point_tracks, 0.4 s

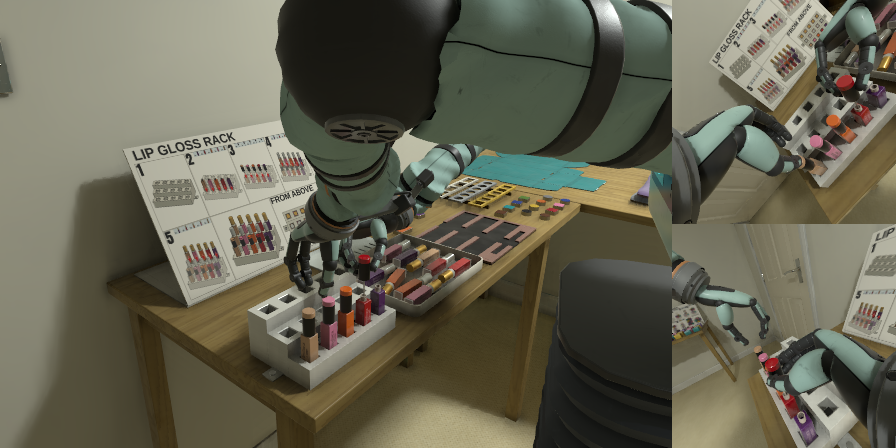R 43 62 754, -2 77 -64, -100 -1 3, 13, tips 14 26 105, 18 52 106, 4 52 105. L -29 81 670, 1 93 36, 66 27 -70, 23, tips 12 -22 104, 17 -57 105, 3 -57 105. Base. Camera 466, 0 -93 -37
0: (362.2, 205.1, 0.831)
1: (373.9, 264.2, 0.754)
2: (352.2, 264.0, 0.755)
3: (0.014, 0.026, 0.105)
4: (0.018, 0.052, 0.106)
5: (0.004, 0.052, 0.105)
10: (311.0, 198.7, 0.627)
11: (323.8, 288.9, 0.655)
12: (303.5, 277.6, 0.685)
13: (0.012, -0.022, 0.104)
14: (0.017, -0.057, 0.105)
15: (0.003, -0.057, 0.105)
base: (0.000, 0.000, 0.000)

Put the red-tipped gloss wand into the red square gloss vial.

0: (362.1, 216.7, 0.838)
1: (369.5, 276.3, 0.761)
2: (356.4, 276.2, 0.761)
3: (0.015, 0.035, 0.103)
4: (0.017, 0.046, 0.104)
5: (0.004, 0.050, 0.105)
10: (310.9, 198.7, 0.627)
11: (323.8, 289.0, 0.655)
12: (303.4, 277.6, 0.686)
15: (0.004, -0.058, 0.105)
